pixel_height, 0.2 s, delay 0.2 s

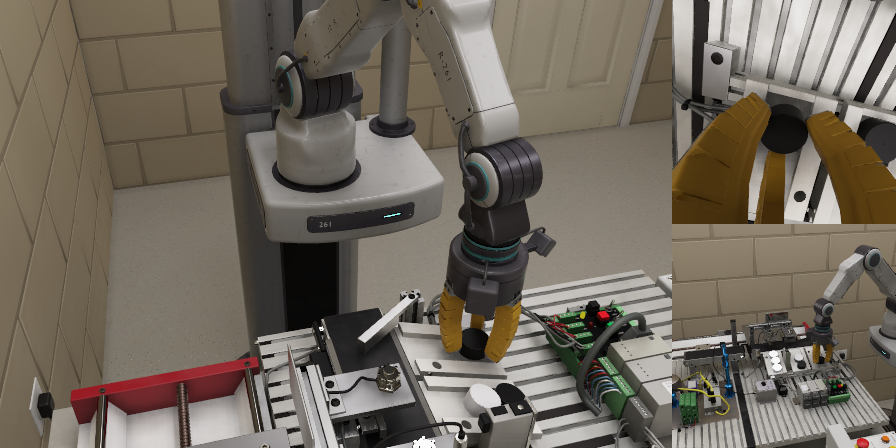R 171 591 584, 0 100 0, 70 0 -72, 36. Camera 652, 0 57 82, 100 0 0

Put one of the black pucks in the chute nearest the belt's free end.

R473341060500500500513
